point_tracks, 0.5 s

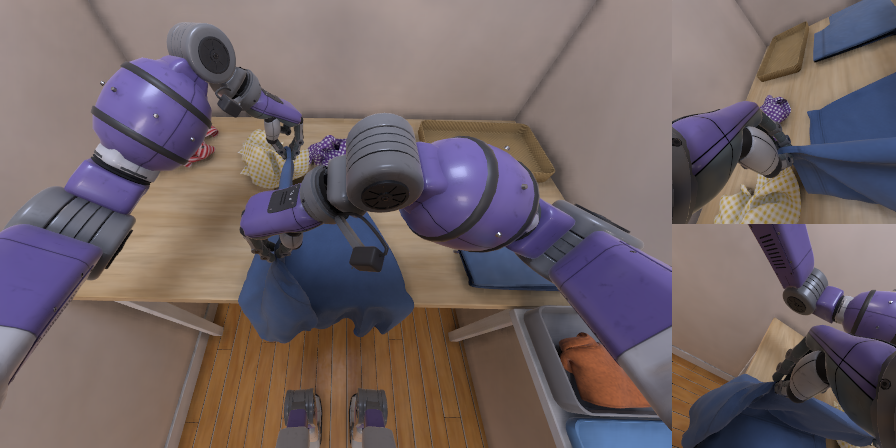R -94 43 368, -17 52 84, -98 -16 -10, 0, tips 14 39 124, 23 51 125, 5 54 125, -10 43 55. L -109 -155 525, -9 59 81, -84 39 -38, 0, tips 17 -44 122, 24 -57 126, 6 -53 124, -10 -43 56. Base. Head 0 57. Camera 1314, 0 -54 -84
0: (269.2, 205.1, 0.268)
1: (280.3, 251.6, 0.369)
2: (267.3, 249.6, 0.367)
3: (0.014, 0.039, 0.124)
4: (0.023, 0.051, 0.125)
5: (0.005, 0.054, 0.125)
6: (-0.010, 0.043, 0.055)
10: (280.1, 97.1, 0.428)
11: (281.2, 153.6, 0.521)
12: (289.5, 151.1, 0.528)
13: (0.017, -0.044, 0.122)
14: (0.024, -0.057, 0.126)
15: (0.006, -0.053, 0.124)
16: (-0.010, -0.043, 0.056)
base: (0.000, 0.000, 0.000)
head: (-0.001, 0.998)

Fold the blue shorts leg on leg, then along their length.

0: (307.4, 209.9, 0.278)
1: (305.3, 253.7, 0.379)
2: (292.7, 251.6, 0.376)
3: (0.017, 0.061, 0.115)
4: (0.021, 0.040, 0.121)
5: (0.006, 0.043, 0.119)
6: (-0.010, 0.043, 0.056)
10: (296.6, 101.7, 0.438)
11: (292.7, 156.4, 0.530)
12: (300.8, 154.3, 0.537)
13: (0.017, -0.059, 0.115)
14: (0.021, -0.045, 0.121)
15: (0.005, -0.046, 0.120)
16: (-0.010, -0.042, 0.056)
head: (-0.001, 0.997)
